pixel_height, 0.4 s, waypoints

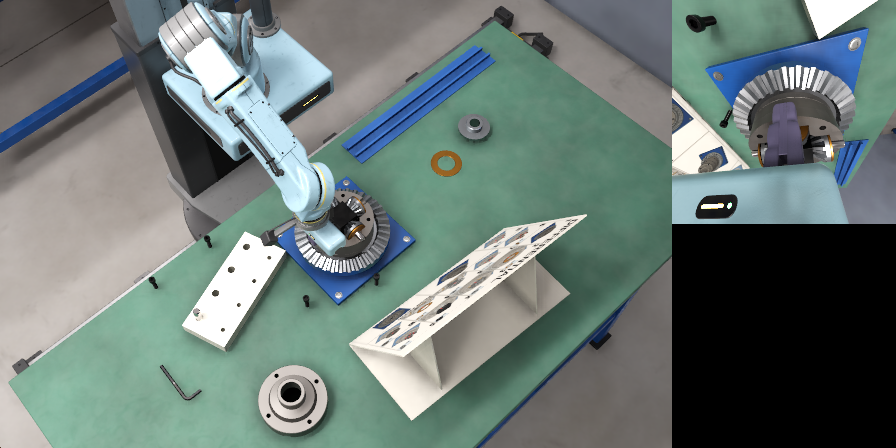R -96 1358 736, 0 100 0, -66 0 75, 0. Base. Camera 1453, -3 87 49, 100 4 0

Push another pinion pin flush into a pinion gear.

R307240105500502500515 B500500500
